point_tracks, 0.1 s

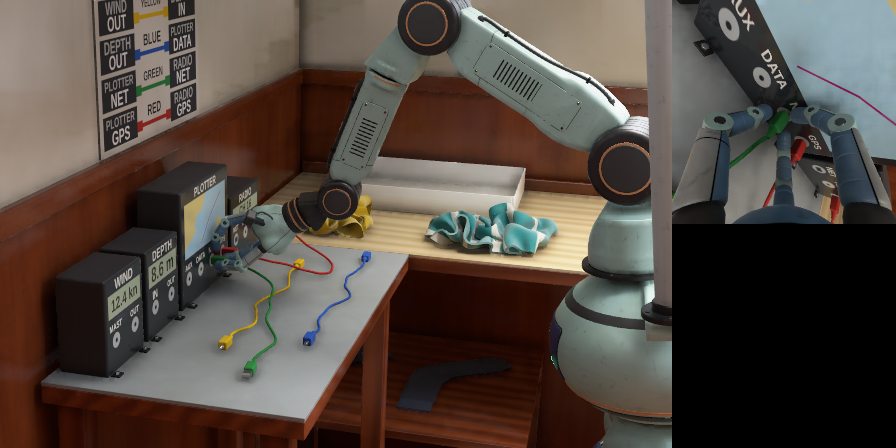R -207 56 1911, -85 43 31, -7 -67 74, 27, tips 0 -24 146, 15 8 144, -21 12 147. Base. Camera 1487, 2 -96 -29
0: (275.9, 225.4, 1.874)
1: (220.7, 262.8, 1.894)
2: (221.0, 244.9, 1.929)
3: (0.000, -0.024, 0.146)
4: (0.015, 0.008, 0.144)
5: (-0.021, 0.012, 0.147)
base: (0.000, 0.000, 0.000)

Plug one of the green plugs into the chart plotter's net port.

0: (275.8, 224.7, 1.874)
1: (220.5, 263.0, 1.892)
2: (220.9, 243.4, 1.930)
4: (0.021, 0.012, 0.147)
5: (-0.020, 0.012, 0.147)
